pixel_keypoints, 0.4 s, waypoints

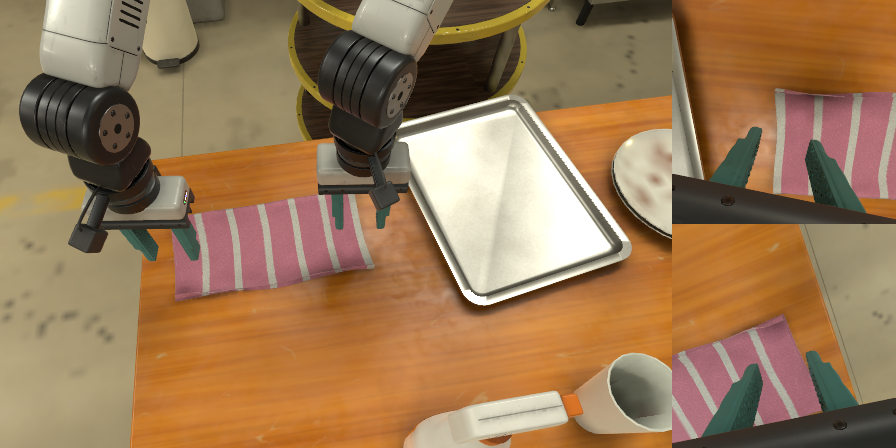R -230 36 655, 1 51 86, -100 2 0, 48. L 35 -8 679, 2 51 86, -100 2 1, 48. Camera 654, -1 -51 -86

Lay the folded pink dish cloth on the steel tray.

R304460503359524507311536498 L523409503499491498543478507
